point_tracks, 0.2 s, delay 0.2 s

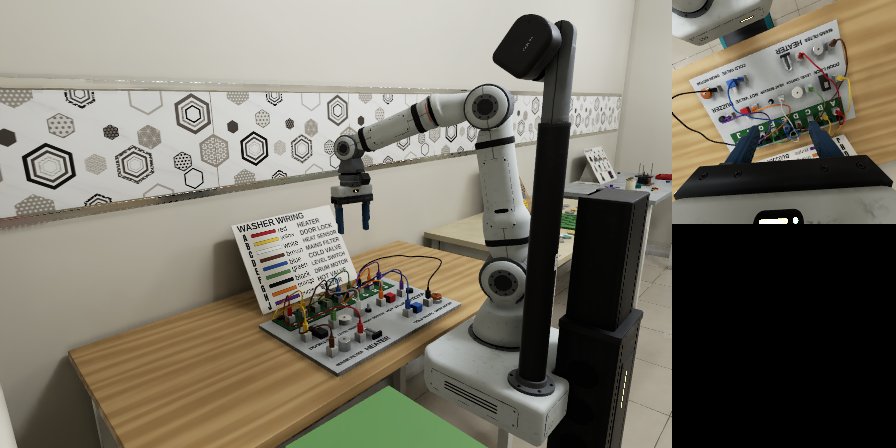R 49 10 1210, 5 98 20, -89 14 -44, 70. Base. Camera 1415, -3 -97 -25
0: (350.5, 184.4, 1.186)
1: (366.0, 224.3, 1.229)
2: (338.4, 228.8, 1.190)
base: (0.000, 0.000, 0.000)

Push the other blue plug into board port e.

done
